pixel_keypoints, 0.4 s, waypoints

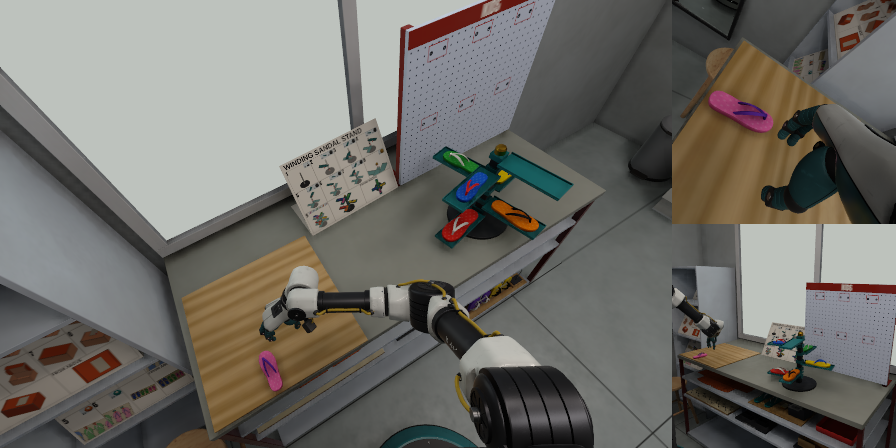R -152 315 954, 12 60 79, -93 34 -11, 59, tips 15 10 124, 24 84 126, 7 84 125, -10 40 66, -21 39 59. Base. Camera 1025, -12 -60 -79

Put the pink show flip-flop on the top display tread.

R437634500459651500436664501t500500500i500500499m500500500r500500500l499500500 B501500573
